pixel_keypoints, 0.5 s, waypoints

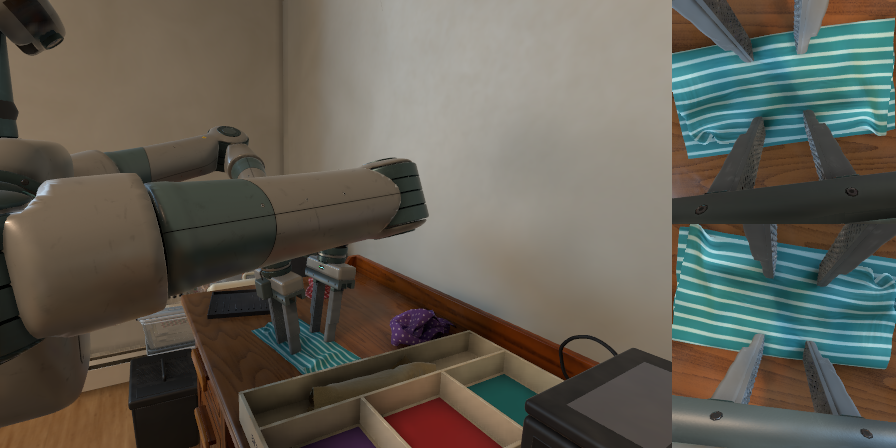R -32 247 891, -13 99 10, -61 -15 78, 47. L -104 256 838, 11 96 27, 60 16 -78, 46. Base. Camera 423, 2 -98 -18

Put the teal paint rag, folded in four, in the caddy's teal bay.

R492588500494671501477655500 L443602502 B500500500
